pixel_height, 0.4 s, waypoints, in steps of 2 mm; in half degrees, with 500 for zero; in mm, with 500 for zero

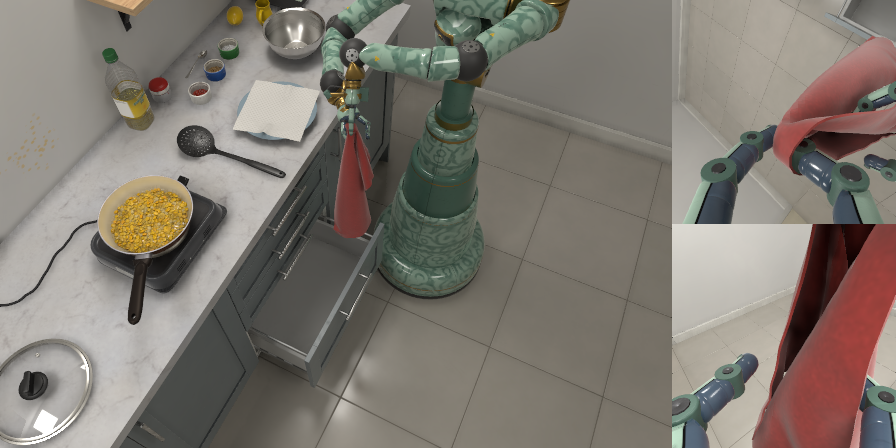R 26 1051 925, 39 24 -89, -92 0 -40, 26, tips 0 -19 97, 0 18 97. L 4 983 893, -5 83 -56, 7 56 83, 0, tips 0 0 96, 0 -6 99. Camera 2193, -3 84 54, 100 3 0

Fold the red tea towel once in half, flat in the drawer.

R361138571500509500502t500499500i500502500 L350129605t500485490i500529478
